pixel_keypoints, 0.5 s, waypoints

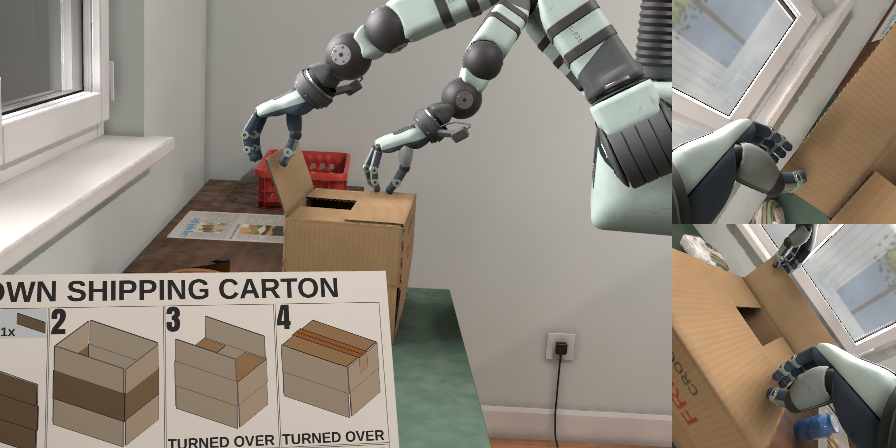R 83 -65 1727, -22 95 20, -97 -21 -9, 10, tips 12 29 104, 17 51 106, 4 51 105, -10 52 102. L -101 -106 1553, -17 95 25, 95 23 -20, 30, tips 12 -18 104, 18 -60 105, 3 -61 105, -10 -61 102. Base. Camera 1274, 4 -98 -22

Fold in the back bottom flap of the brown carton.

R562347501557450501537444501t500493501i500500500m500500500r500500500 L447284500444402501424394499t500493500i500508500m500508500r500509500 B501500500
